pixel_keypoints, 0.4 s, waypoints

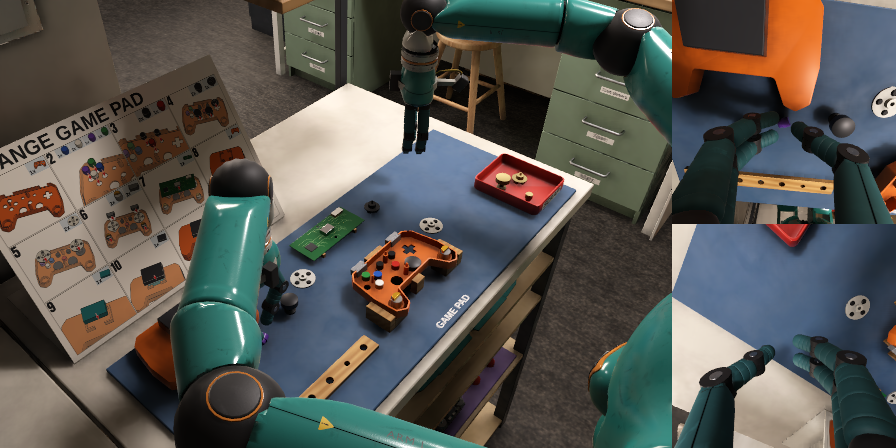R 136 -150 1109, 0 75 66, -2 66 -75, 19, tips 0 -19 146, 12 18 147, -12 17 147. L -108 140 866, 0 76 64, 60 -52 61, 13, tips 0 16 144, 12 -13 145, -12 -13 145. Base. Camera 720, 0 -75 -66

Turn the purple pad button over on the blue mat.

R580283500574364502575384498t500500500i500500500m500500500 L414556502432636504413662499t500503501i500496501m500496501 B500500500
